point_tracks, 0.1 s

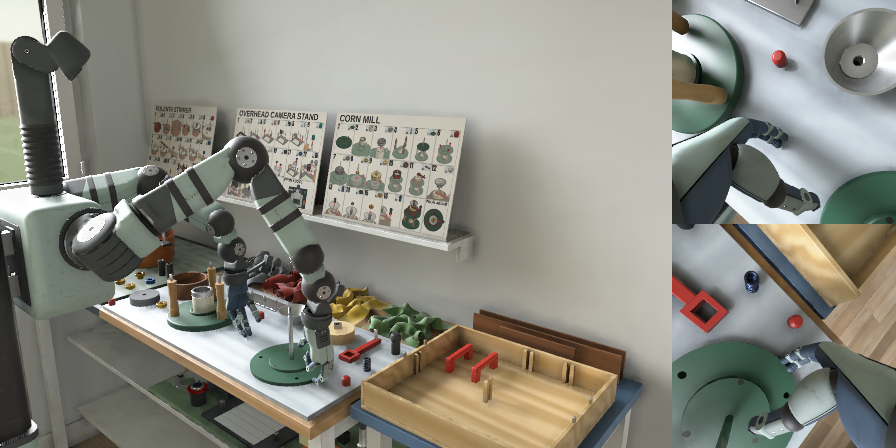R -57 301 1257, -44 57 70, 46 81 -36, 71, tips 12 -2 104, 20 82 105, 5 81 105, -8 34 55. L -211 256 1441, 46 82 -34, 44 -55 -71, 70, tips 12 2 104, 20 -80 106, 5 -81 105, -8 -34 55. Base. Camera 657, -1 -97 -25
0: (332.7, 336.5, 1.173)
1: (299.9, 341.6, 1.274)
2: (318.4, 378.5, 1.241)
3: (0.012, -0.002, 0.104)
4: (0.020, 0.082, 0.105)
5: (0.005, 0.081, 0.105)
6: (-0.008, 0.034, 0.055)
10: (232.0, 284.0, 1.482)
11: (257.4, 316.9, 1.409)
12: (245.3, 332.0, 1.473)
13: (0.012, 0.002, 0.104)
14: (0.020, -0.080, 0.106)
15: (0.005, -0.081, 0.105)
16: (-0.008, -0.034, 0.055)
base: (0.000, 0.000, 0.000)

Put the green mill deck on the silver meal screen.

0: (327.7, 334.7, 1.187)
1: (296.7, 342.0, 1.284)
2: (311.6, 372.5, 1.258)
4: (0.019, 0.075, 0.105)
5: (0.005, 0.078, 0.105)
10: (231.9, 283.9, 1.483)
11: (257.3, 316.8, 1.409)
12: (245.1, 332.0, 1.473)
14: (0.020, -0.080, 0.105)
16: (-0.008, -0.034, 0.056)
base: (0.000, 0.000, 0.001)
